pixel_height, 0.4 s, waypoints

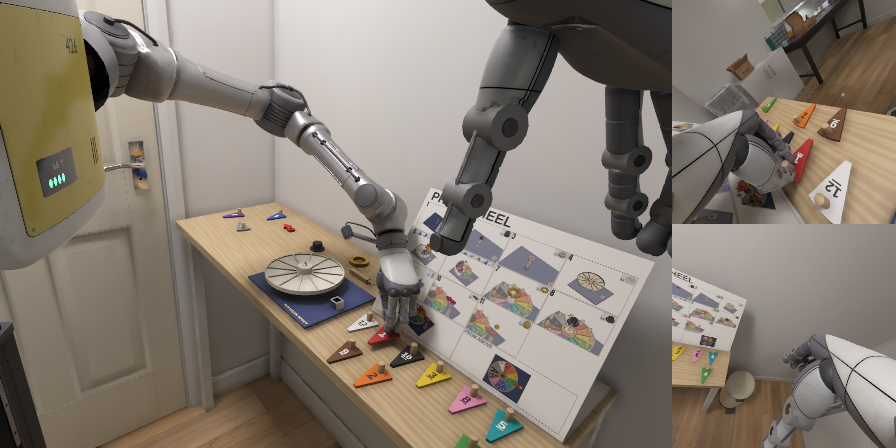R 123 81 213, 0 100 0, 99 0 16, 104, tips 9 -10 133, 25 112 135, 7 113 135, -11 113 131. L 134 484 682, 2 100 -8, -23 9 97, 3, tips 17 -40 134, 26 -59 135, 7 -59 136, -11 -44 66. Base. Camera 519, 2 38 93, 100 -5 0

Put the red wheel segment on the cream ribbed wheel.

R548224438500500500500 L383281106500501500497t501491497i499504499m500504498r500499497 B500500500
